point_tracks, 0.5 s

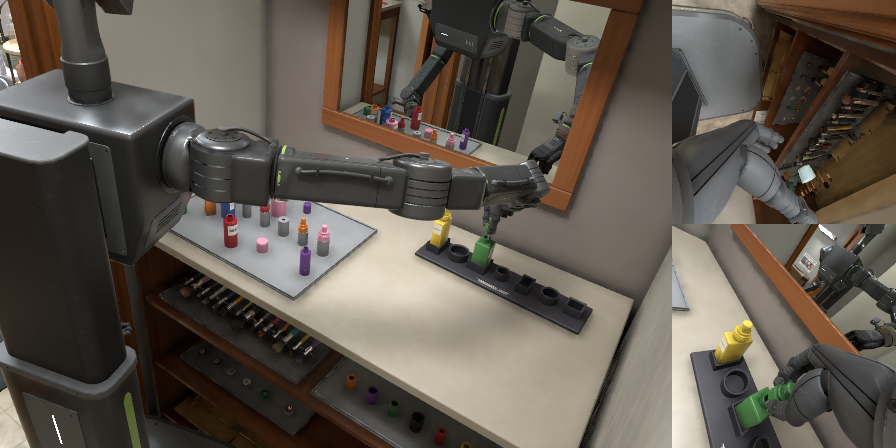R 343 4 1246, -11 80 59, 13 -58 81, 17, tips 13 23 104, 20 51 105, 5 54 105, -9 36 47, -18 36 43. L -495 198 1267, 92 -33 22, -18 -83 -52, 81, tips 13 10 103, 18 -89 104, 3 -90 105, -11 -90 102, -24 -88 86. Base. Camera 1621, 8 -83 -56
0: (504.3, 179.4, 1.175)
1: (489.5, 229.6, 1.231)
2: (487.9, 220.0, 1.260)
3: (0.013, 0.023, 0.104)
4: (0.020, 0.051, 0.105)
5: (0.005, 0.054, 0.105)
6: (-0.009, 0.036, 0.047)
7: (-0.018, 0.036, 0.043)
10: (62.8, 330.1, 1.240)
11: (108.4, 293.2, 1.240)
12: (125.2, 326.5, 1.293)
13: (0.013, 0.010, 0.103)
14: (0.018, -0.089, 0.104)
15: (0.003, -0.090, 0.105)
16: (-0.011, -0.090, 0.102)
17: (-0.024, -0.088, 0.086)
base: (0.000, 0.000, 0.000)

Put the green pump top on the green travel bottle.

0: (502.7, 185.0, 1.182)
1: (487.8, 232.7, 1.244)
2: (486.9, 226.9, 1.262)
3: (0.014, 0.038, 0.099)
4: (0.019, 0.044, 0.103)
5: (0.005, 0.047, 0.102)
10: (62.9, 330.1, 1.240)
11: (108.4, 293.1, 1.240)
12: (125.3, 326.5, 1.293)
